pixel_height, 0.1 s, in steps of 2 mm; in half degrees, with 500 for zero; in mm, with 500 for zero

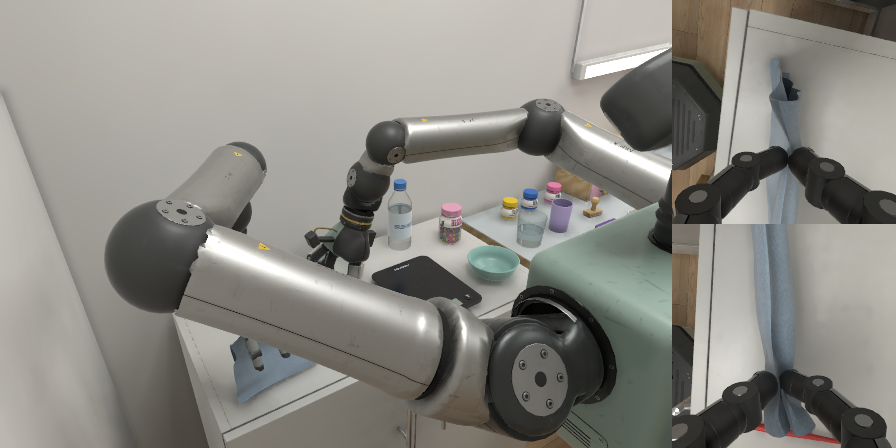R -37 578 766, -32 94 -14, -58 -8 81, 0, tips 0 -13 145, 23 87 141, 0 4 148, -23 87 141. L -182 566 654, 1 100 0, -59 0 81, 0, tips 0 12 145, 23 -78 145, 0 -5 147, -23 -84 143. Camera 1510, -3 49 87, 100 5 0

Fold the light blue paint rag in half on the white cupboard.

R326292459500500502500t500518491i500500500m500471482r500500500 L243328466500500500500t500483492i500500500m500525485r500496497
